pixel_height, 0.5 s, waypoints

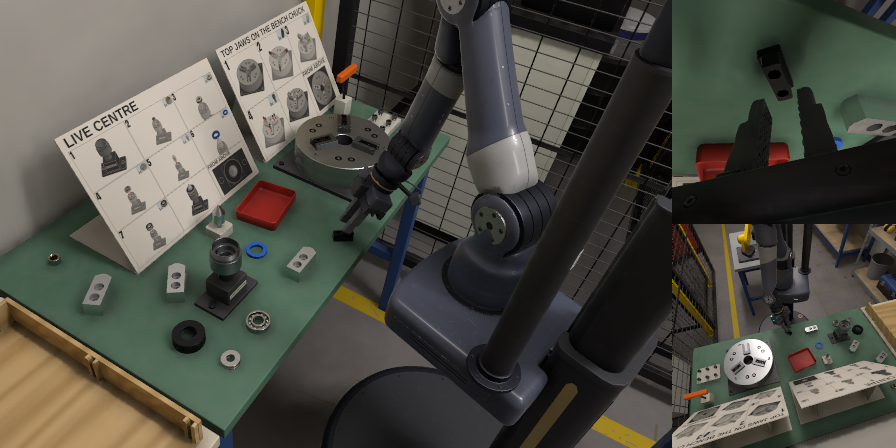R 116 813 899, -46 89 -8, 17 0 -99, 24. Base. Camera 863, 7 67 74, 99 -11 0

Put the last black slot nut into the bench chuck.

R343227033500499500500 B500500500
